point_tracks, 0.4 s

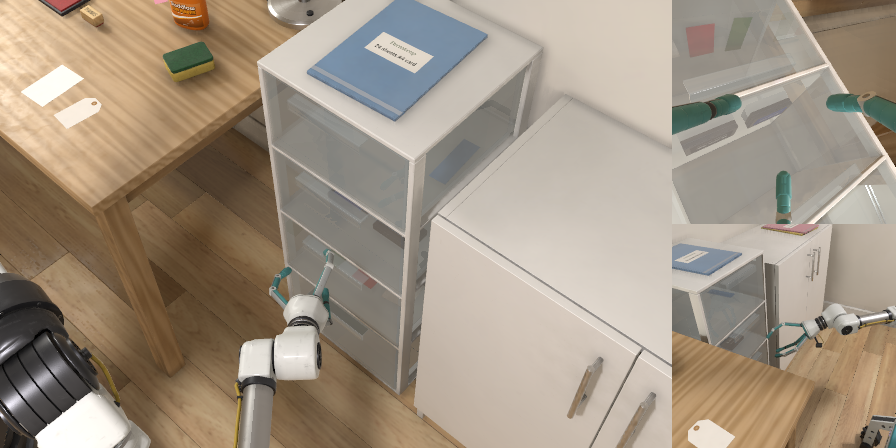R -47 100 1684, 6 -45 89, -48 -80 -37, 89, tips 0 -50 199, 43 25 200, -46 26 199. Camera 1909, -3 -62 -78
0: (306.8, 303.2, 1.576)
1: (324.8, 292.3, 1.704)
2: (298.9, 251.0, 1.663)
3: (0.000, -0.050, 0.199)
4: (0.043, 0.025, 0.200)
5: (-0.046, 0.026, 0.199)

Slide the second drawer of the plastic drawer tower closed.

0: (291.6, 321.8, 1.540)
1: (317.0, 318.0, 1.677)
2: (278.0, 257.2, 1.617)
3: (0.000, -0.078, 0.200)
4: (0.068, 0.039, 0.200)
5: (-0.068, 0.039, 0.199)
